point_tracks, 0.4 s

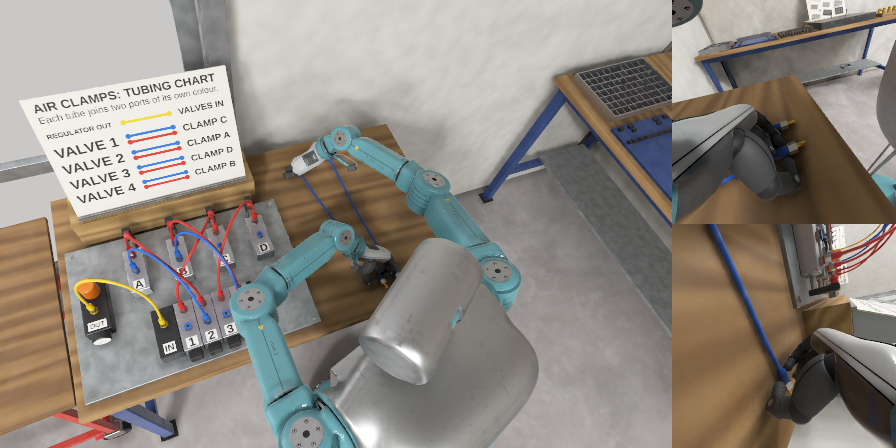R -124 -168 1386, -37 4 93, -81 46 -35, 11, tips 18 29 106, 18 65 107, 7 43 74. L 121 156 1238, 12 83 54, -85 37 -38, 10, tips 17 -29 106, 18 -65 107, 6 -43 74. Base. Camera 1125, 12 -49 -86
0: (307.1, 162.1, 1.275)
1: (299.0, 166.6, 1.391)
2: (290.6, 170.8, 1.381)
3: (0.018, 0.029, 0.106)
4: (0.018, 0.065, 0.107)
5: (0.007, 0.043, 0.074)
10: (375.8, 244.7, 1.173)
11: (374.4, 282.0, 1.232)
12: (383.3, 277.4, 1.244)
13: (0.017, -0.029, 0.106)
14: (0.018, -0.065, 0.107)
15: (0.006, -0.043, 0.074)
base: (0.000, 0.000, 0.000)

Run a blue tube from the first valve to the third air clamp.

0: (307.3, 162.8, 1.279)
1: (298.1, 167.8, 1.394)
2: (292.0, 170.9, 1.386)
3: (0.018, 0.033, 0.106)
4: (0.018, 0.058, 0.108)
10: (375.2, 245.5, 1.176)
11: (374.9, 282.1, 1.237)
12: (381.5, 278.7, 1.245)
13: (0.017, -0.033, 0.106)
14: (0.018, -0.058, 0.108)
